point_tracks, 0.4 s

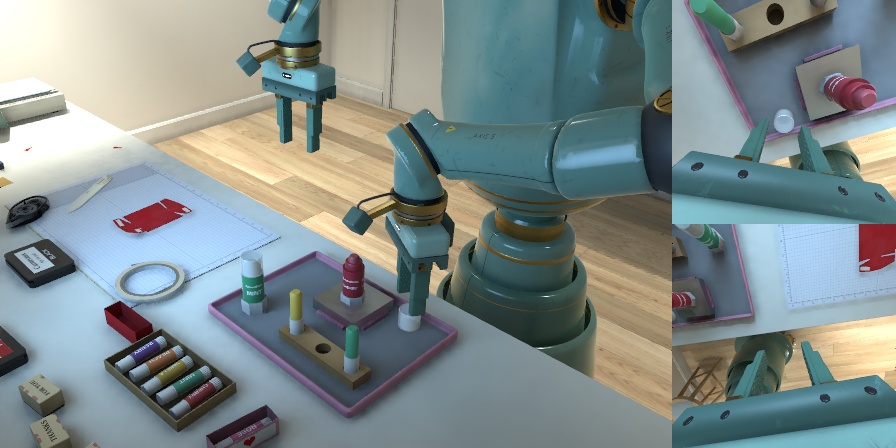R -58 -133 1010, -1 87 49, -76 -32 56, 48. L 99 94 851, -1 87 49, -21 -48 85, 42. Camera 1297, 1 -87 -50
0: (297.1, 62.3, 0.952)
1: (314.4, 143.7, 0.992)
2: (283.0, 132.9, 1.029)
10: (416.2, 214.4, 0.791)
11: (402.9, 280.8, 0.877)
12: (417.5, 307.7, 0.824)

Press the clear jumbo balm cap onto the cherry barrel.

10: (416.6, 216.9, 0.793)
11: (403.2, 282.8, 0.879)
12: (417.7, 309.8, 0.826)
